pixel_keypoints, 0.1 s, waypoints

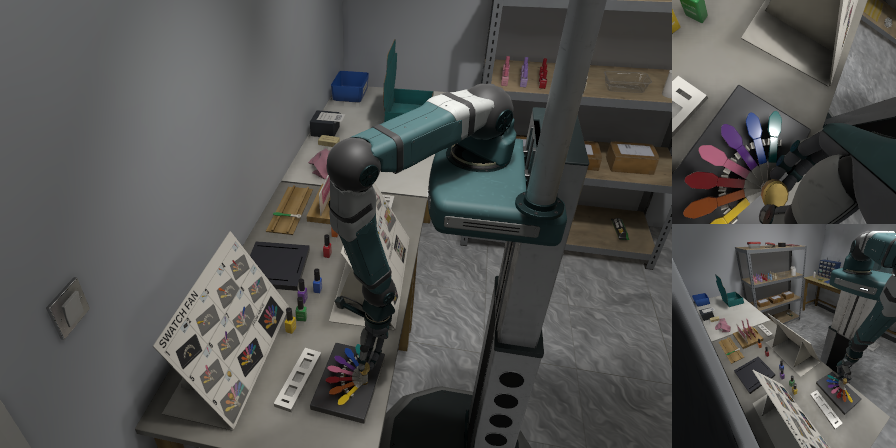R 72 348 1375, -29 96 7, 42 6 91, 25, tips 15 28 124, 25 68 126, 6 68 127. Base. Camera 1193, -3 -80 -60

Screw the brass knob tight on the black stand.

R529634505526712490528702509t500488500i499512499m500513498
